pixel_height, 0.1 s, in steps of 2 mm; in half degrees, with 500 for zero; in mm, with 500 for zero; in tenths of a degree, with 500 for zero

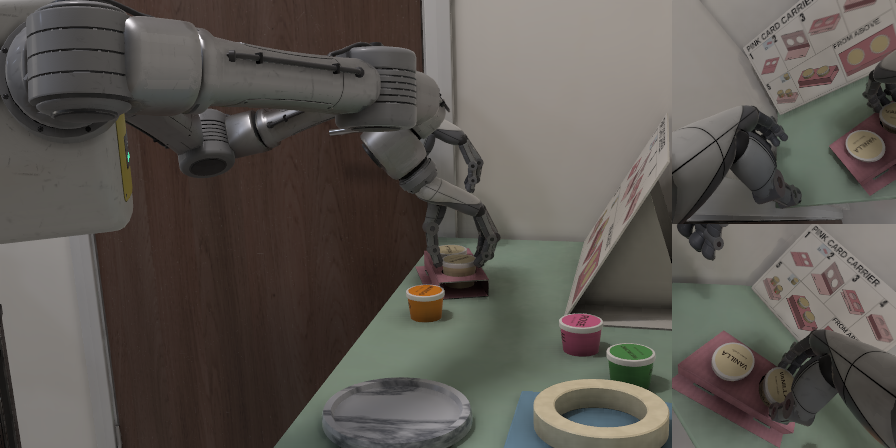R 177 479 1527, 0 100 0, 100 0 4, 52, tips 13 16 134, 25 83 136, 6 84 135, -11 78 131. L 178 402 1725, 0 100 0, -100 0 0, 73, tips 11 -6 134, 25 -95 136, 7 -96 136, -11 -96 132. Base. Camera 1334, -2 26 97, 100 6 0

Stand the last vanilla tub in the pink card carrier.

R458261423500500500485t500504500i500498500m500498500r500500500 L444184466500500500501t500500500i500499500m500500500r500500500
